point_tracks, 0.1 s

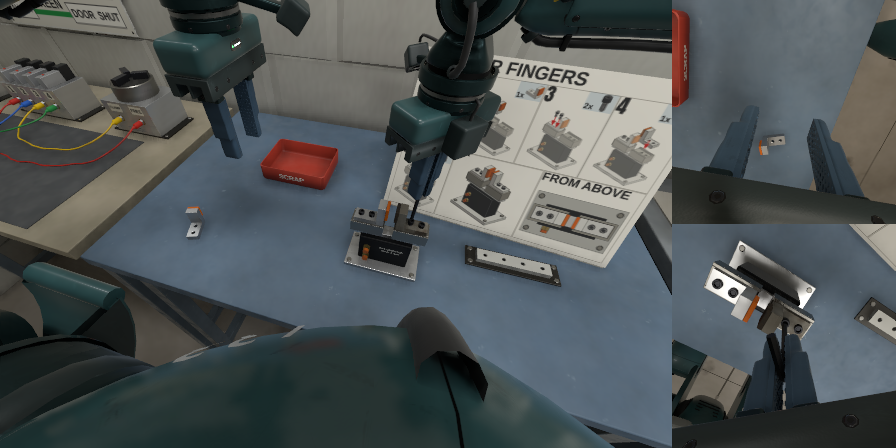R 115 -50 366, 0 65 76, 89 -35 29, 5. L -122 -114 350, 0 65 76, -29 73 -62, 42. Base. Head 17 50. Camera 1279, 0 -64 -76
0: (447.4, 98.2, 0.275)
1: (412.1, 189.0, 0.363)
2: (426.5, 183.5, 0.370)
10: (208.8, 24.9, 0.259)
11: (228.7, 149.2, 0.331)
12: (252.9, 124.2, 0.369)
base: (0.000, 0.000, 0.000)
head: (0.297, 0.870)

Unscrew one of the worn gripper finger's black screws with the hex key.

0: (448.3, 97.7, 0.275)
1: (412.6, 185.6, 0.367)
2: (427.4, 185.9, 0.367)
10: (209.1, 24.9, 0.259)
11: (229.0, 149.2, 0.331)
12: (253.1, 124.3, 0.370)
